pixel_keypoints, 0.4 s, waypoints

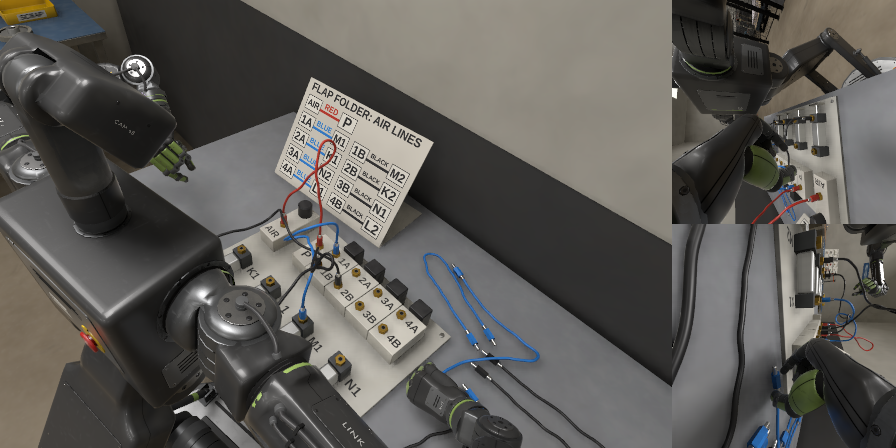R 187 320 849, 26 8 96, -90 -35 27, 16, tips 15 25 124, 15 69 125, 6 43 73, -10 41 64, -21 38 58. L -334 -117 953, 56 63 53, 13 -70 70, 13, tips 15 -27 124, 15 -67 125, 6 -44 74, -10 -41 66, -21 -39 60. Base. Camera 826, 6 -70 -71

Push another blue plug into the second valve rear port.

R596735488603739484586724486t500502500i500498500m500501502r500499502l500501501 L308360500352414498349426502t500500500i500500500m500500500r500500499l500500500 B500500500
